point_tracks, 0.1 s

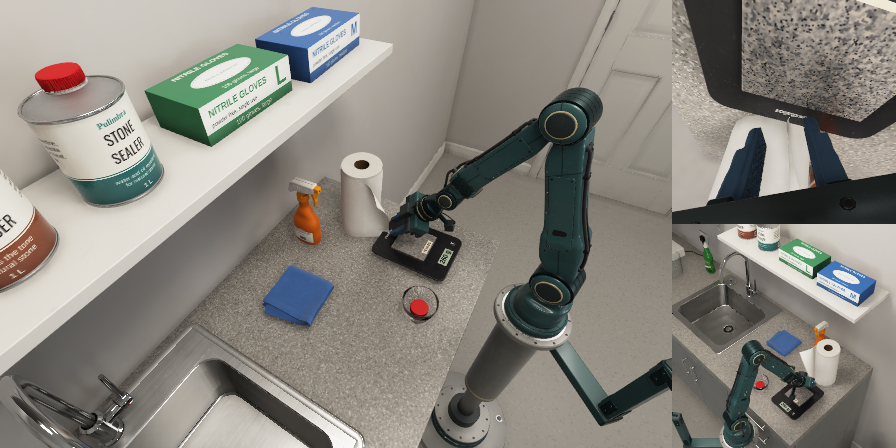R 173 6 1040, -47 33 82, -13 89 -43, 34. Camera 819, -4 -69 -73
0: (422.1, 210.3, 0.942)
1: (395.0, 216.7, 1.052)
2: (393.9, 233.4, 1.028)

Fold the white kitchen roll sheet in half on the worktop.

0: (416.5, 212.8, 0.952)
1: (390.3, 218.9, 1.063)
2: (389.1, 235.4, 1.039)
